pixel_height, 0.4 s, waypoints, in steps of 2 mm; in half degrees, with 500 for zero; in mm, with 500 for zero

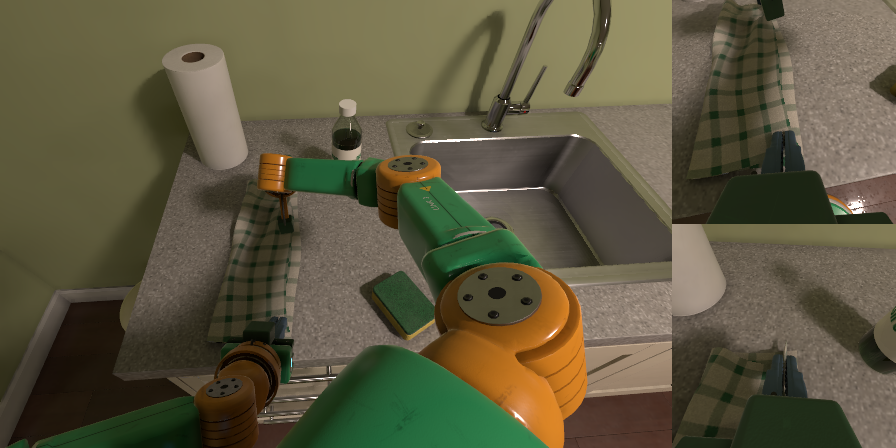R -101 514 521, -6 74 67, 100 4 4, 3. L -91 516 210, 3 74 67, 100 0 -4, 2. Camera 1443, 0 78 62, 100 0 0

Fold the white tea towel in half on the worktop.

R287182464500500500499 L277330462499500500504
